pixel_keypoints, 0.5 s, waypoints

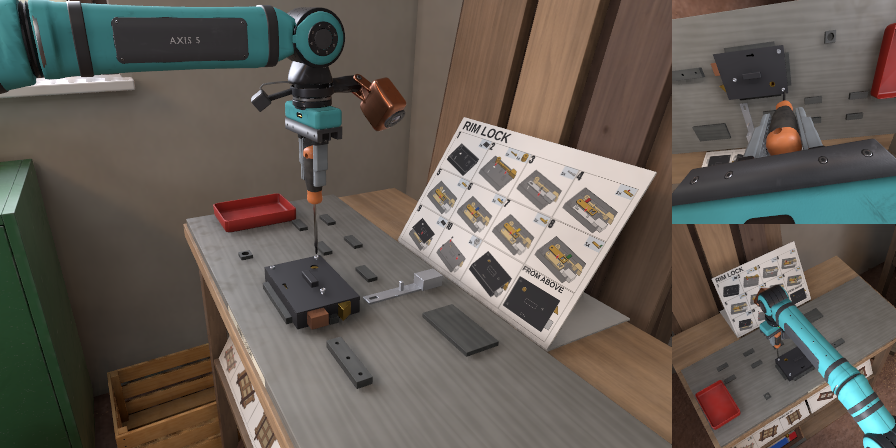R -39 -83 835, 0 91 41, -53 -35 77, 33. Camera 478, 0 -91 -41

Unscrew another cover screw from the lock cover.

R476322508469431512484421502
